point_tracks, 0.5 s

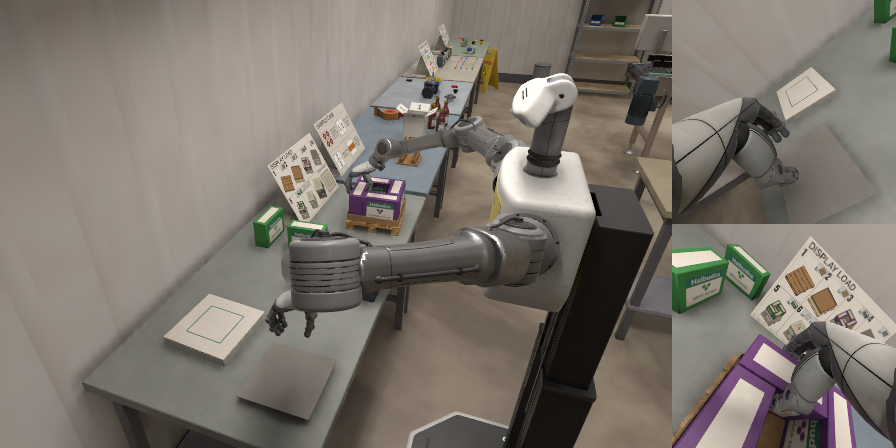R 96 -129 1872, 1 85 53, -96 -14 24, 55, tips 12 13 134, 25 84 135, 7 84 136, -11 84 131. L -102 260 1113, 0 86 51, 94 17 -29, 50, tips 13 -18 134, 25 -84 135, 7 -84 135, -11 -85 131. Base. Camera 986, 0 -86 -51
0: (358.4, 166.0, 1.808)
1: (366.7, 193.2, 1.863)
2: (349.2, 191.0, 1.881)
3: (0.012, 0.013, 0.134)
4: (0.025, 0.084, 0.135)
5: (0.007, 0.084, 0.136)
6: (-0.011, 0.084, 0.131)
10: (291.8, 289.6, 1.052)
11: (307.3, 330.7, 1.103)
12: (281.4, 323.9, 1.124)
13: (0.013, -0.018, 0.134)
14: (0.025, -0.084, 0.135)
15: (0.007, -0.084, 0.135)
16: (-0.011, -0.085, 0.131)
base: (0.000, 0.000, 0.000)

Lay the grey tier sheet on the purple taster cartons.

0: (358.2, 155.5, 1.783)
1: (369.0, 183.6, 1.837)
2: (346.4, 181.2, 1.858)
3: (0.011, 0.004, 0.134)
4: (0.025, 0.099, 0.135)
5: (0.007, 0.097, 0.135)
6: (-0.011, 0.099, 0.131)
10: (291.2, 291.6, 1.051)
11: (314.3, 334.5, 1.096)
12: (273.8, 323.9, 1.128)
13: (0.010, 0.003, 0.134)
14: (0.025, -0.106, 0.136)
15: (0.007, -0.106, 0.135)
16: (-0.011, -0.107, 0.131)
base: (0.000, 0.000, -0.001)
